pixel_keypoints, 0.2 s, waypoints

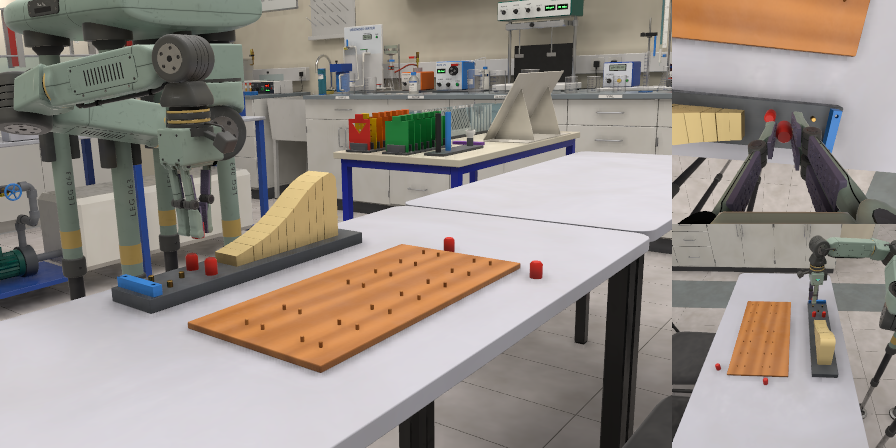R -212 -1 1055, 4 98 22, -58 20 -79, 18. Base. Camera 1081, -4 -98 -22

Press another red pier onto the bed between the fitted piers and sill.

R339412511353523507339529516 B500500500
